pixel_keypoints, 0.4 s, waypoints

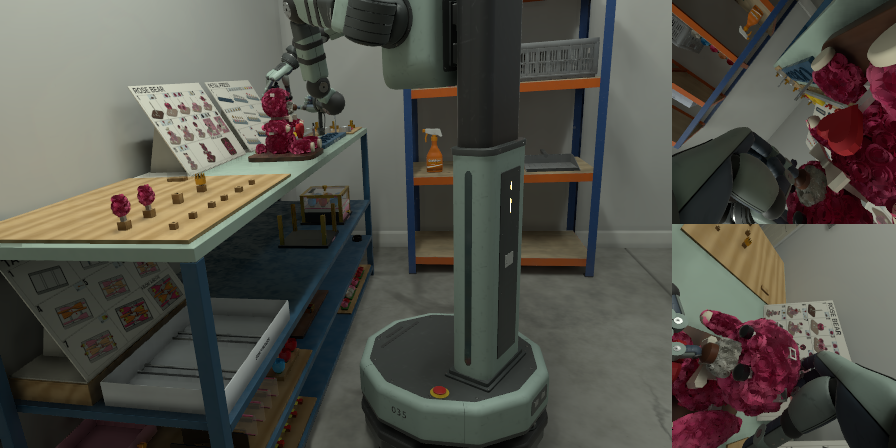R -200 -426 1677, -9 88 46, -82 20 -54, 62, tips 12 -10 103, 10 93 102, 5 36 62, -8 34 55. L -120 -387 1630, -89 -6 45, -45 32 -84, 0, tips 18 -37 68, 15 -37 103, 5 -37 62, -8 -34 55. Base. Camera 1026, -7 -96 -28

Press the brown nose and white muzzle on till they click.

R441261501448314498432317503t500500500i513481506m500500501r500500499 L492321501458324499462323499t500500500i499493503m500500500r500500501 B500500500
